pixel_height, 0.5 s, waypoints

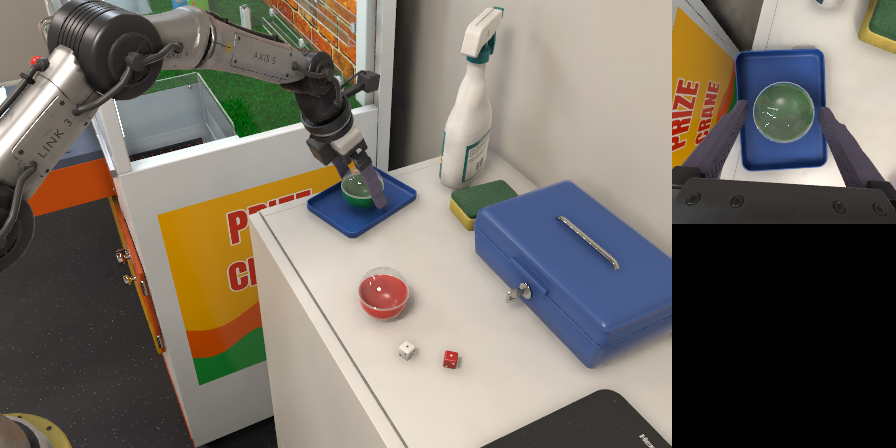R 33 593 799, 32 92 23, 58 0 -81, 80. Camera 631, -1 64 77, 100 1 0

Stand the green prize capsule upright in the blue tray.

R354171070500500500501
